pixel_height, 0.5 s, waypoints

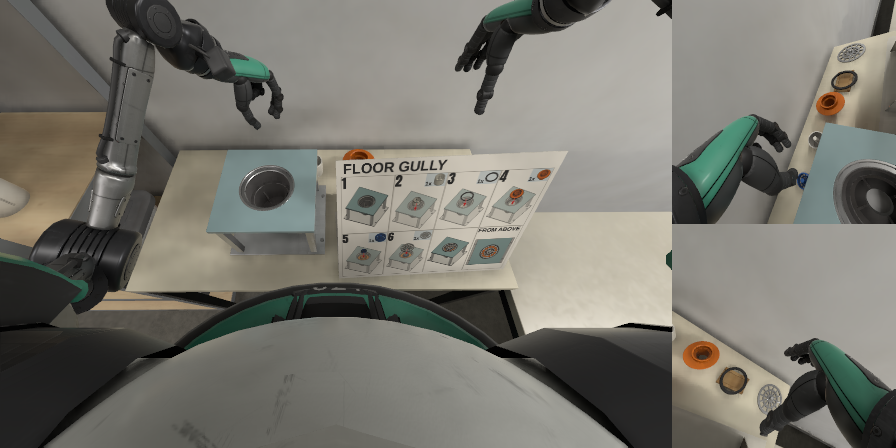R 238 249 393, 0 100 0, 0 0 100, 96, tips 15 -12 123, 21 106 124, 4 106 125, -13 107 122, -28 104 102. L -150 329 410, 0 100 0, -64 -1 -76, 32, tips 15 -23 124, 24 -70 125, 6 -71 125, -10 -40 65, -21 -39 59. Base. Head 0 62. Camera 572, 0 90 43, 100 0 0

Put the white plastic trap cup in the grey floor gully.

R471083324 L300112216500570500504t500502500i500497500m501499501r500500500l500500500 B500500500 E500499
